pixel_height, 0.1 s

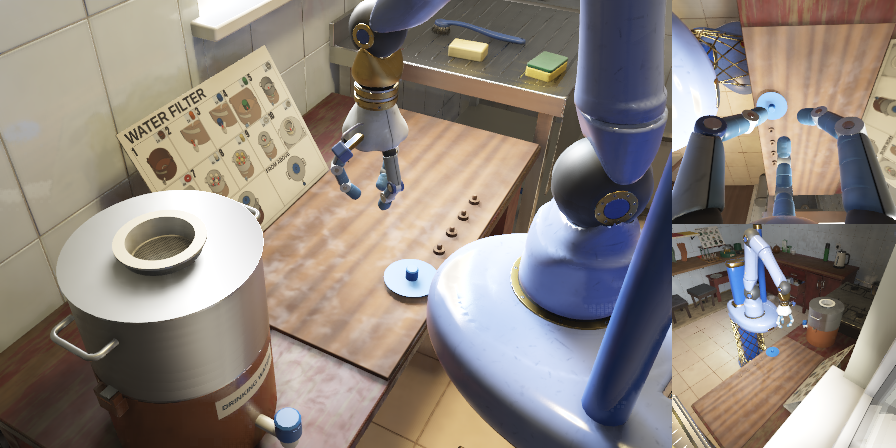R 49 562 793, 0 100 0, -47 0 88, 38, tips 0 -30 146, 22 13 146, -22 13 146. Base. Camera 805, -1 62 79, 100 1 0

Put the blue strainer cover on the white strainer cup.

R386204206500507500499t500501500i499499500m501499500 B500500500
